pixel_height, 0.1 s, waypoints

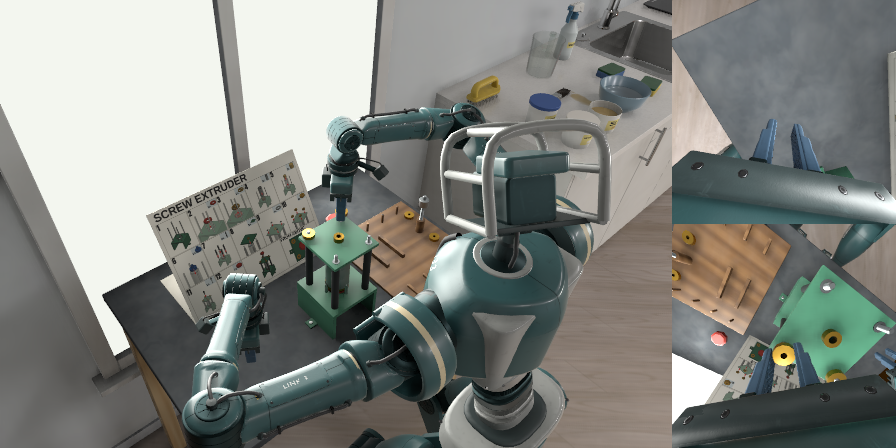R 30 827 940, 0 100 0, -8 0 -100, 27. L -164 1006 675, -1 100 1, -13 -1 99, 22. Base. Camera 1090, 1 68 73, 100 -2 0

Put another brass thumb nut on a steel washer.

R340212256500500499473 L250350085500500499500 B500500500
